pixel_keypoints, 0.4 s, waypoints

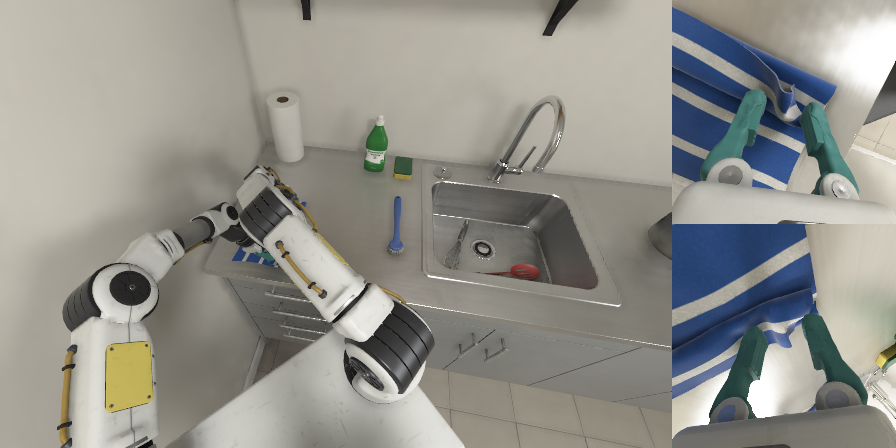R -142 -60 948, 33 30 90, 16 -95 26, 31. L -189 75 846, 45 46 76, -4 87 -50, 31. Camera 1659, 0 -62 -79

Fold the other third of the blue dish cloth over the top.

R430438494439474496443454501 L400499481416542494420520495
